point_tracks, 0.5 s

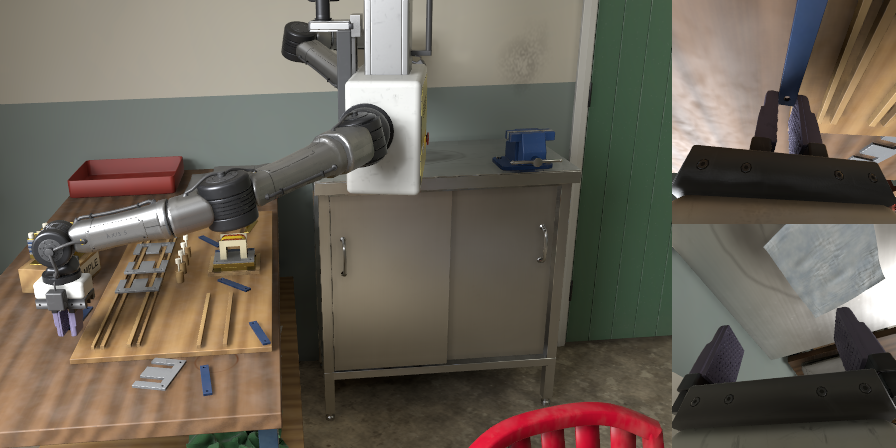R 186 -443 2407, 2 94 35, -16 34 -92, 94. L -517 199 1395, 2 94 34, 100 -1 -3, 15. Base. Camera 703, -2 -94 -35
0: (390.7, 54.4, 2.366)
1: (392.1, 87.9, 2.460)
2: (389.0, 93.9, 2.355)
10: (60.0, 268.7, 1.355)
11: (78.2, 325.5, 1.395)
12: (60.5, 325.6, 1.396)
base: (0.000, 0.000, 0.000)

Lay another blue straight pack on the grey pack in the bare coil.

0: (390.7, 54.3, 2.366)
1: (392.1, 87.8, 2.460)
2: (389.1, 93.8, 2.355)
10: (106.5, 233.8, 1.432)
11: (118.0, 289.2, 1.469)
12: (110.8, 287.5, 1.478)
